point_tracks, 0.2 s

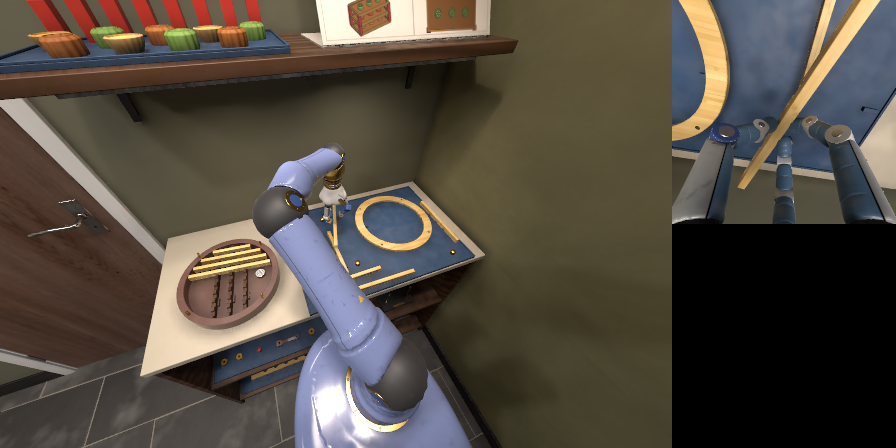R -10 -27 835, 0 68 73, -100 3 -2, 16, tips 0 -17 146, 13 8 145, -13 8 146. Base. Camera 1531, 0 -69 -73
0: (331.8, 190.5, 0.747)
1: (337.1, 215.7, 0.835)
2: (327.5, 216.0, 0.835)
3: (0.000, -0.017, 0.146)
4: (0.013, 0.008, 0.145)
5: (-0.013, 0.008, 0.146)
base: (0.000, 0.000, 0.000)

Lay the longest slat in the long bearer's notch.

0: (319.5, 191.3, 0.718)
1: (325.7, 217.9, 0.804)
2: (317.0, 217.1, 0.807)
3: (0.000, -0.015, 0.145)
4: (0.012, 0.007, 0.145)
5: (-0.012, 0.007, 0.144)
